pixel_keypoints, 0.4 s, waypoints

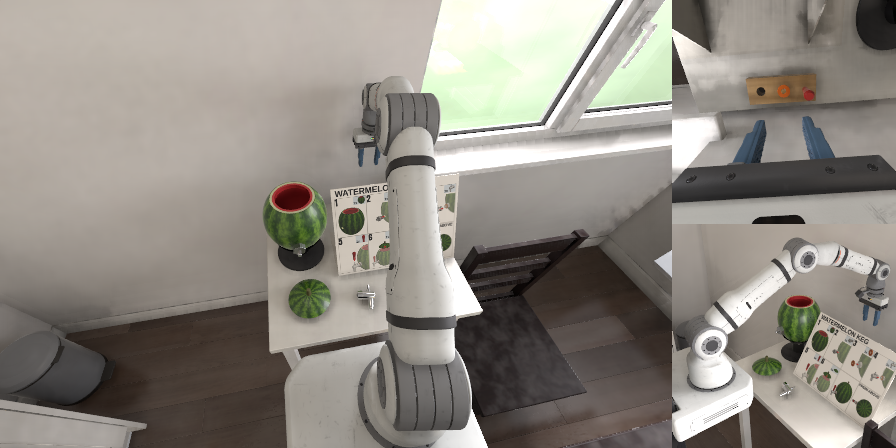R 112 -216 952, -1 65 76, -98 14 -12, 44. Base. Head -10 50. Camera 837, 0 -64 -77

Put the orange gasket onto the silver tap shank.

R532398585538436578519439578 B500500500
